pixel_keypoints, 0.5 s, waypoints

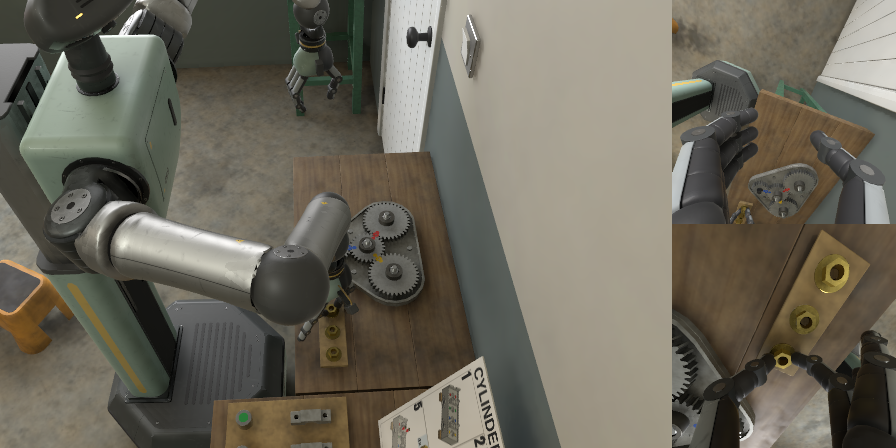R -11 178 1222, 1 63 78, -82 46 -35, 16, tips 0 -18 144, 23 89 140, 0 15 147, -23 87 141. L -51 -310 1400, 1 62 78, 94 -27 20, 60, tips 0 40 145, 23 -38 147, 0 -38 147, -23 -38 147. Base. Camera 1093, -1 -62 -78

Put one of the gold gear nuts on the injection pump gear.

R493569487498613486490620490t500507498i500493504m500486495r500493503 L476247500493304499464314501t500500500i500500500m500500500r500500500 B500500500
